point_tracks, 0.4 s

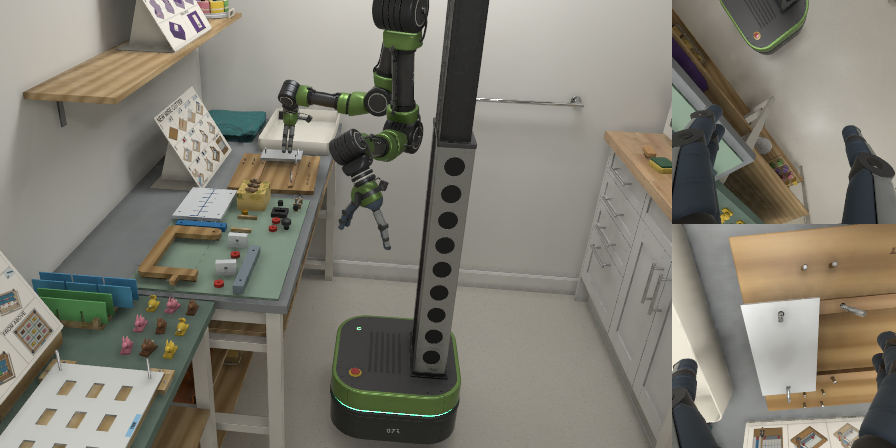R -183 -310 2477, -7 90 44, -4 43 -90, 126, tips 0 -98 130, 12 97 132, -12 97 132. L 77 25 1659, -2 86 51, 73 36 -58, 126, tips 0 75 145, 12 -74 147, -12 -74 147. Base. Camera 949, 3 -89 -46
0: (289.7, 114.2, 2.425)
1: (290.5, 138.1, 2.543)
2: (286.4, 150.1, 2.411)
3: (0.000, -0.098, 0.130)
4: (0.012, 0.097, 0.132)
5: (-0.012, 0.097, 0.132)
10: (366.2, 192.1, 1.597)
11: (385.6, 243.1, 1.616)
12: (343.7, 222.3, 1.701)
13: (0.000, 0.075, 0.145)
14: (0.012, -0.074, 0.147)
15: (-0.012, -0.074, 0.147)
base: (0.000, 0.000, 0.000)

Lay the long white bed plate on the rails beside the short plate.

0: (289.8, 113.1, 2.422)
1: (290.6, 137.1, 2.540)
2: (286.6, 149.0, 2.409)
3: (0.000, -0.095, 0.132)
4: (0.012, 0.095, 0.133)
5: (-0.012, 0.093, 0.133)
10: (366.3, 192.1, 1.597)
11: (385.7, 243.1, 1.616)
12: (343.8, 222.3, 1.701)
